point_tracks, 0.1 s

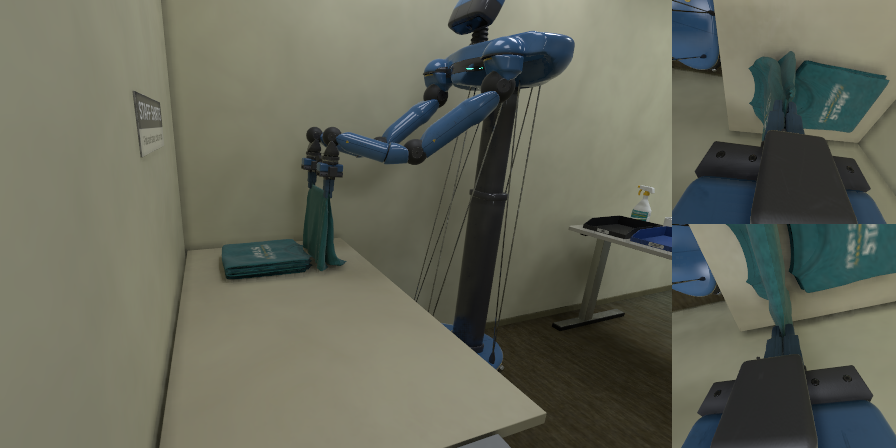R -112 -176 1584, -8 97 25, -94 1 -35, 6. L -33 -116 1373, -8 96 25, -94 1 -35, 7. Base. Camera 571, 3 -96 -27
0: (312.3, 158.1, 1.554)
1: (313.3, 184.7, 1.588)
2: (307.9, 184.6, 1.579)
10: (329.2, 163.3, 1.343)
11: (323.6, 193.7, 1.369)
12: (330.0, 193.8, 1.378)
base: (0.000, 0.000, 0.000)

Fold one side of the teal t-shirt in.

0: (313.1, 156.3, 1.552)
1: (313.4, 183.0, 1.585)
2: (308.4, 182.8, 1.576)
10: (330.0, 161.3, 1.343)
11: (324.1, 191.7, 1.368)
12: (329.8, 191.9, 1.376)
